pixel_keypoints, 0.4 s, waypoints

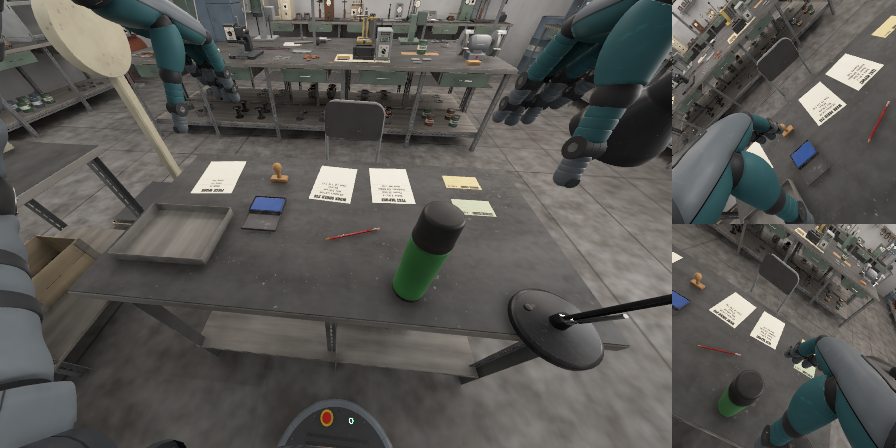R 191 -84 216, -11 66 74, 9 -74 67, 96, tips 15 -12 123, 21 106 124, 4 106 125, -13 107 122, -28 104 102. L -187 -172 329, 1 68 73, -27 71 -65, 96, tips 15 12 123, 21 -106 124, 4 -106 125, -13 -107 122, -28 -104 102. Camera 521, 0 -68 -74

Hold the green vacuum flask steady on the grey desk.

R829315954709493819668406729 L429192537416373562481337484
